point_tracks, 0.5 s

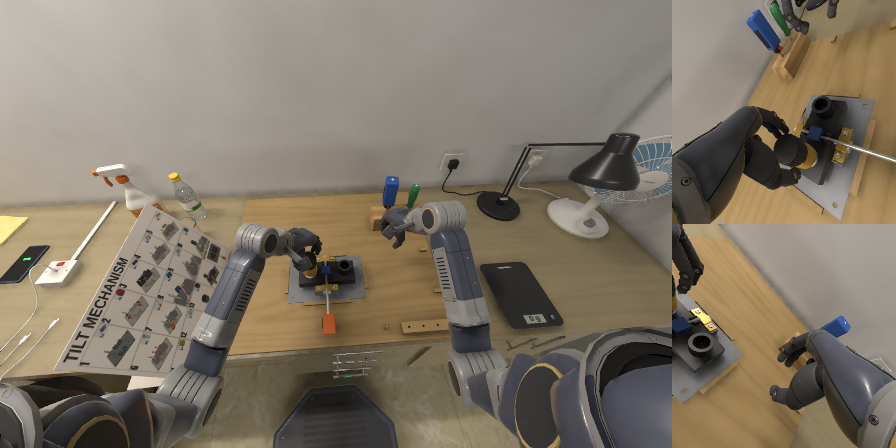R 162 41 714, 0 64 77, -35 -72 60, 37, tips 15 21 124, 24 73 125, 6 73 125, -10 41 66, -21 39 60. L -85 102 717, 1 64 77, -58 63 -52, 56, tips 15 -11 124, 24 -83 126, 6 -83 126, -10 -41 65, -21 -39 59. Base. Head -4 50. Camera 759, 0 -64 -77
0: (398.2, 209.2, 0.621)
1: (394.7, 244.4, 0.697)
2: (385.3, 229.8, 0.731)
3: (0.015, 0.021, 0.124)
4: (0.024, 0.073, 0.125)
5: (0.006, 0.073, 0.125)
6: (-0.010, 0.041, 0.066)
7: (-0.021, 0.039, 0.060)
10: (302.0, 232.6, 0.625)
11: (298.1, 266.6, 0.698)
12: (314.5, 248.6, 0.737)
13: (0.015, -0.011, 0.124)
14: (0.024, -0.083, 0.126)
15: (0.006, -0.083, 0.126)
16: (-0.010, -0.041, 0.065)
17: (-0.021, -0.039, 0.059)
base: (0.000, 0.000, 0.000)
head: (-0.074, 0.871)

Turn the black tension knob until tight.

0: (398.2, 209.2, 0.622)
1: (394.8, 244.4, 0.697)
2: (385.2, 229.7, 0.731)
3: (0.014, 0.021, 0.124)
5: (0.006, 0.074, 0.125)
10: (302.8, 232.8, 0.626)
11: (311.6, 267.7, 0.696)
12: (302.4, 247.8, 0.740)
13: (0.015, -0.012, 0.124)
14: (0.024, -0.082, 0.126)
16: (-0.010, -0.041, 0.066)
